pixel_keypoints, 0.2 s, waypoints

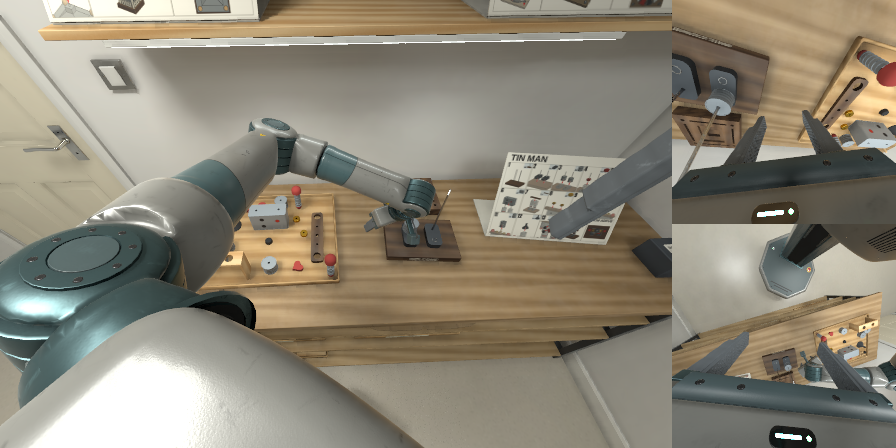R 296 27 264, -18 55 82, -92 -39 7, 128. L 135 -1 841, -18 22 96, -92 32 -24, 68. Base. Head 36 51. Camera 1583, 0 -63 -78

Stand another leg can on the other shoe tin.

R917406500861584500721495500 L533486501507516481526494502 B500500500
